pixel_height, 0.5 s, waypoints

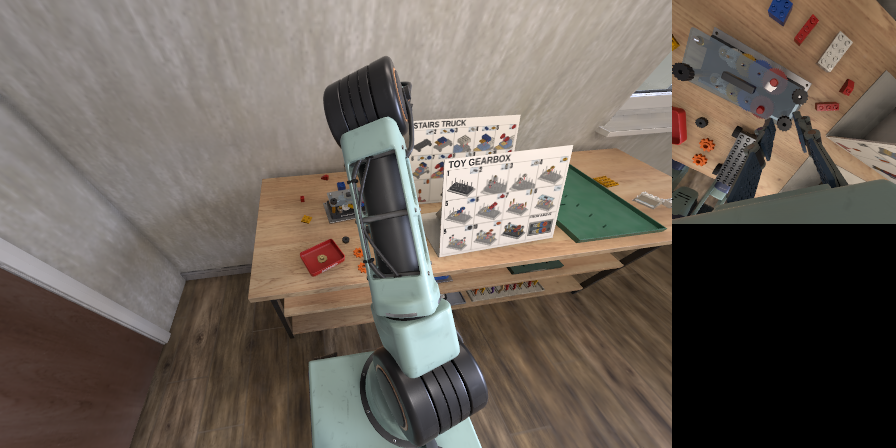R 153 504 622, 0 100 0, 52 0 85, 33. Base. Head -8 48. Camera 605, 0 74 67, 100 0 0

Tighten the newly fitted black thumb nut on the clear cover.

R379188102500387500500 E501499
